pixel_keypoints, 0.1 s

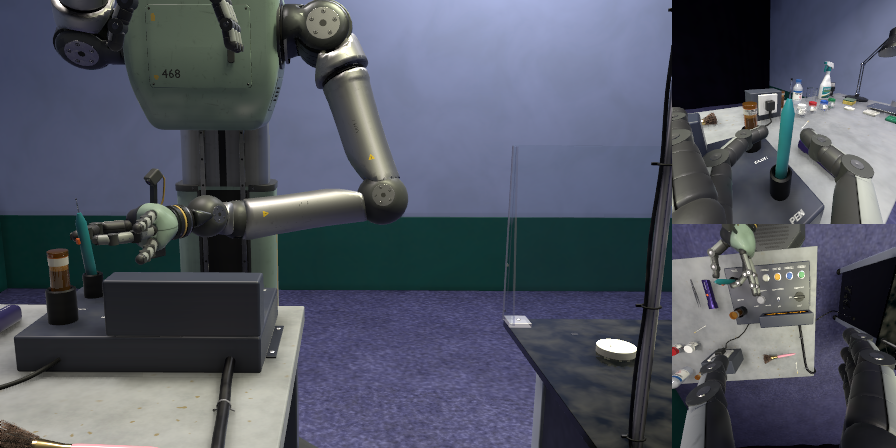R -201 -233 782, 0 98 20, 100 1 -1, 126, tips 0 -75 145, 23 74 147, 0 74 147, -23 74 147. L -373 20 958, -58 15 -80, -81 -10 57, 36, tips 0 28 145, 23 -102 130, 0 -26 147, -23 -102 129. Camera 352, 0 -98 -20

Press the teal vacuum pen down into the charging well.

R335105500281221500397222500 L318496497245516495264520499t500497500i500499500m500504500r500500500
